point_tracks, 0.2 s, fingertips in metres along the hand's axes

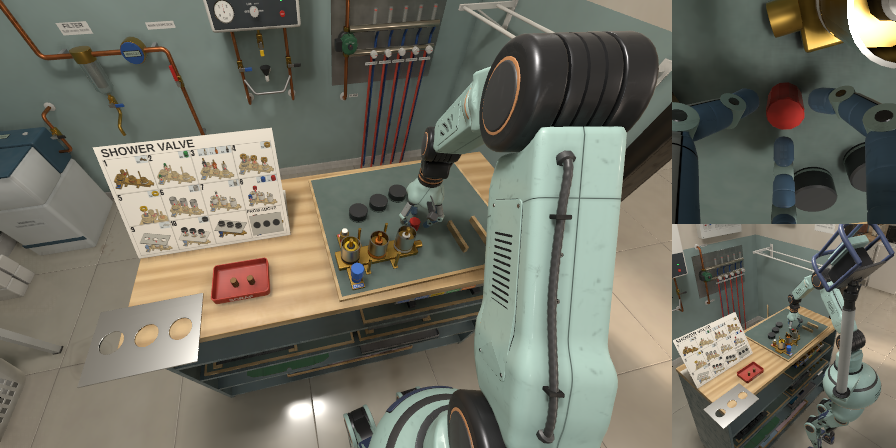R 231 -14 800, 0 63 78, -85 -41 34, 44, tips 0 -30 146, 26 15 147, -26 15 147. Base. Head -17 52. Camera 669, 0 -62 -78
0: (425.7, 187.7, 0.707)
1: (425.9, 222.6, 0.789)
2: (404.9, 213.6, 0.811)
3 thumb: (0.000, -0.030, 0.146)
4 index: (0.026, 0.015, 0.147)
5 middle: (-0.026, 0.015, 0.147)
base: (0.000, 0.000, 0.000)
head: (-0.299, 0.901)

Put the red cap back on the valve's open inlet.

0: (424.7, 191.0, 0.716)
1: (424.9, 225.1, 0.798)
2: (404.2, 216.2, 0.820)
